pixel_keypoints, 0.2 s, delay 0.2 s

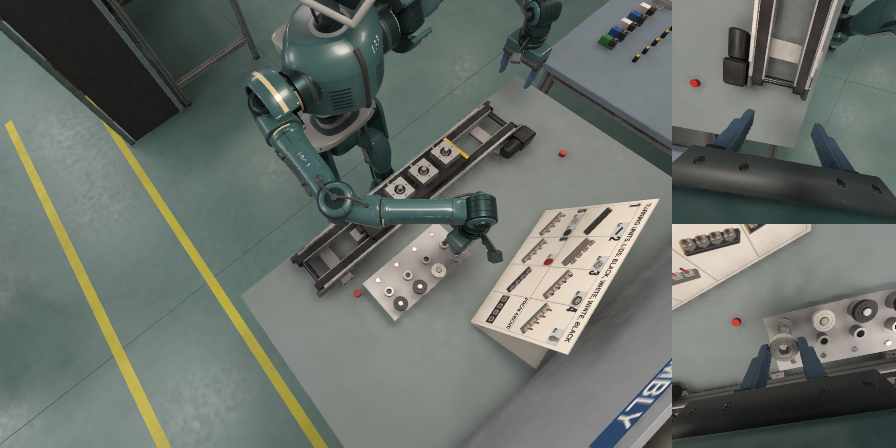R 326 53 922, 13 38 91, -77 62 -15, 38. L 534 -441 1057, 13 38 92, -62 -69 37, 80. Base. Camera 1943, -13 -38 -92

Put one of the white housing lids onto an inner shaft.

R616449544615473538603487540 L692227500 B500500500
